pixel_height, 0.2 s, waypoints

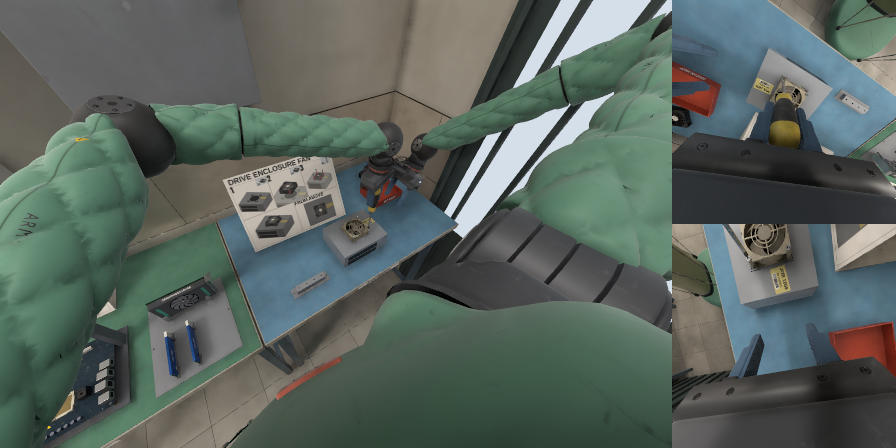R 224 608 635, -36 91 -22, -54 -1 84, 60. L 121 511 524, -2 100 1, -66 0 -75, 29. Base. Head -38 50. Camera 771, 0 77 64, 100 0 0

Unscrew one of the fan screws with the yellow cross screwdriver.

R393196163 L372199258500500500471 B500500500
